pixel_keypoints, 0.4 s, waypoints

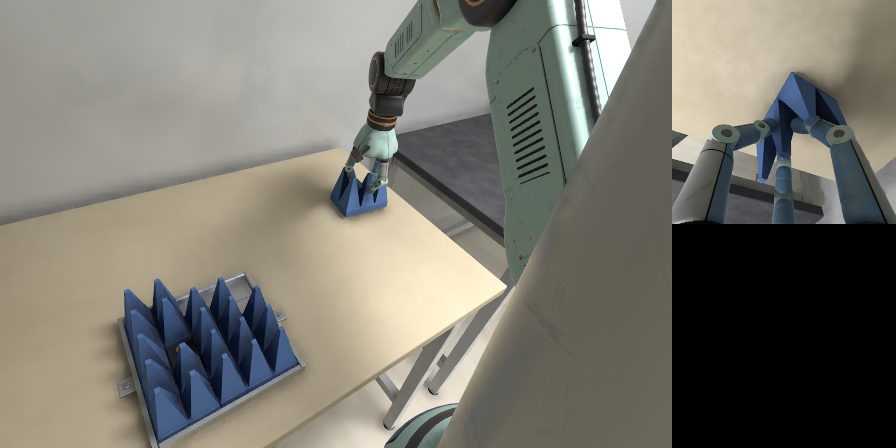R 72 -93 824, -13 74 65, -47 -63 62, 19, tips 0 -17 146, 15 9 146, -15 9 146. Base. Camera 538, 13 -74 -65

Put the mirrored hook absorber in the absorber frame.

R544344464536422473530413463t500512494i484491491m515492492 B501500500
